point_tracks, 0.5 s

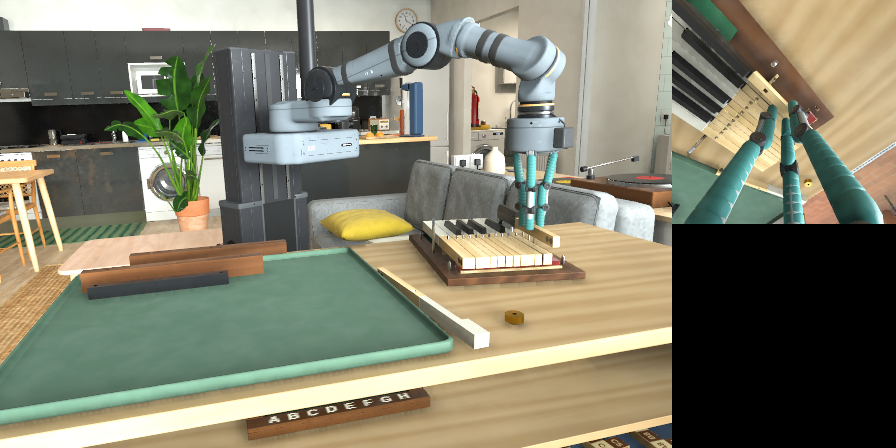R 381 -6 974, 4 98 22, 100 -5 4, 20. Base. Camera 303, -4 -98 -21
0: (532.4, 158.5, 0.948)
1: (519.6, 220.7, 0.973)
2: (539.8, 219.6, 0.975)
base: (0.000, 0.000, 0.000)

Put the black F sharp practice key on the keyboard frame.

0: (532.3, 161.3, 0.949)
1: (521.8, 223.2, 0.974)
2: (537.3, 222.4, 0.976)
